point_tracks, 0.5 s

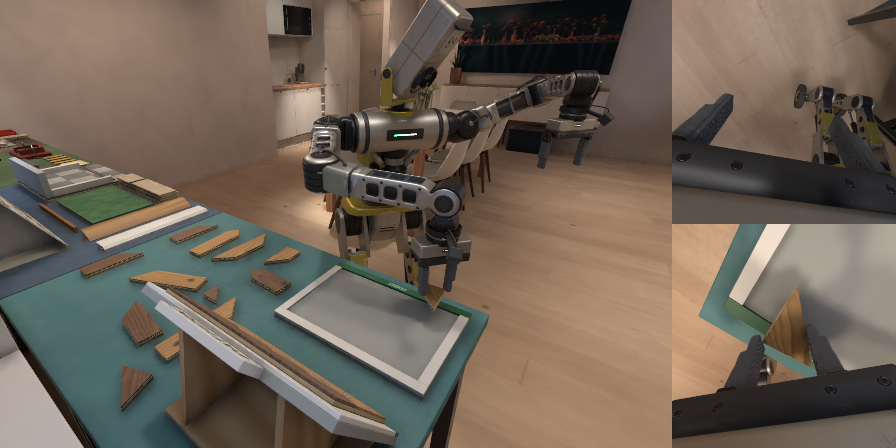R 216 137 755, 1 90 44, -98 11 -19, 48. L 636 -175 986, 1 90 44, -98 11 -19, 110. Base. Camera 531, -1 -90 -44
0: (440.8, 237.8, 0.702)
1: (448.4, 284.0, 0.761)
2: (419.4, 288.3, 0.749)
10: (571.0, 117.8, 0.933)
11: (539.2, 163.1, 0.973)
12: (578.1, 159.8, 0.998)
base: (0.000, 0.000, 0.000)

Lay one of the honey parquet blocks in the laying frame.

0: (453.9, 247.7, 0.689)
1: (460.4, 295.1, 0.745)
2: (432.2, 298.1, 0.737)
10: (571.1, 117.9, 0.933)
11: (539.2, 163.1, 0.973)
12: (578.1, 159.9, 0.999)
